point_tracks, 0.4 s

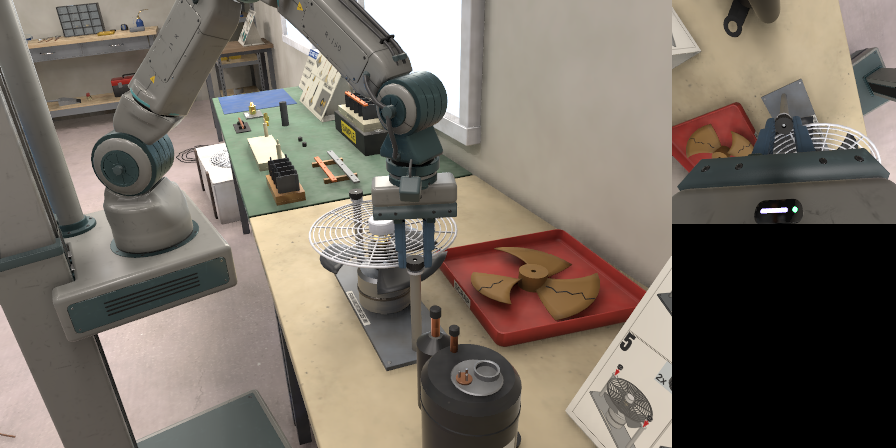R 114 49 754, 9 89 44, -99 5 10, 25. Camera 560, -8 -89 -44
0: (412.1, 179.3, 0.700)
1: (429.7, 256.1, 0.751)
2: (398.3, 257.3, 0.756)

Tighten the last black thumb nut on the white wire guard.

0: (411.9, 179.3, 0.700)
1: (420.4, 261.9, 0.740)
2: (406.4, 252.0, 0.767)
